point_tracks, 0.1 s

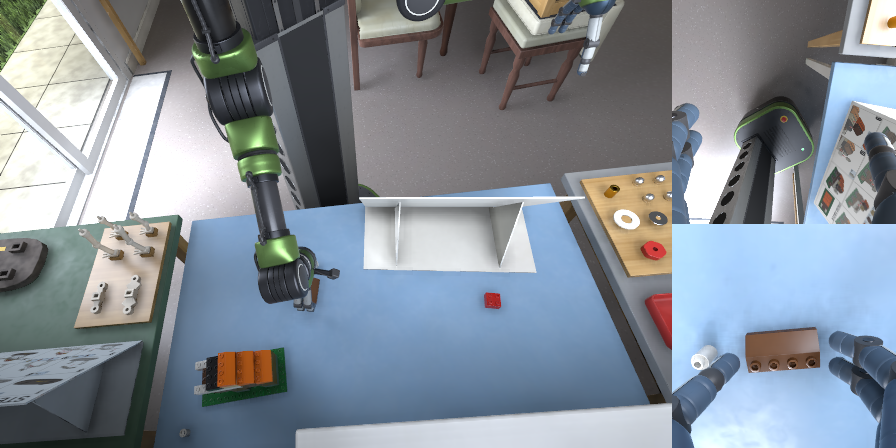R -63 155 882, 10 50 86, -11 86 -49, 71, tips 0 -45 145, 12 43 147, -12 44 147. L 515 -390 792, 10 50 86, 4 86 -51, 126, tips 0 75 145, 12 -74 147, -12 -74 147. Base. Camera 863, -10 -50 -86
0: (299.8, 266.9, 0.780)
1: (311.7, 269.2, 0.905)
2: (306.3, 304.5, 0.860)
3: (0.000, -0.045, 0.145)
4: (0.012, 0.043, 0.147)
5: (-0.012, 0.044, 0.147)
10: (598.0, -12.6, 0.689)
11: (582.1, 66.8, 0.755)
12: (557.6, 26.3, 0.829)
13: (0.000, 0.075, 0.145)
14: (0.012, -0.074, 0.147)
15: (-0.012, -0.074, 0.147)
base: (0.000, 0.000, 0.000)

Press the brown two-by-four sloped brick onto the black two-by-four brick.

0: (300.3, 268.4, 0.786)
1: (312.1, 270.4, 0.911)
2: (306.6, 305.9, 0.866)
4: (0.012, 0.044, 0.147)
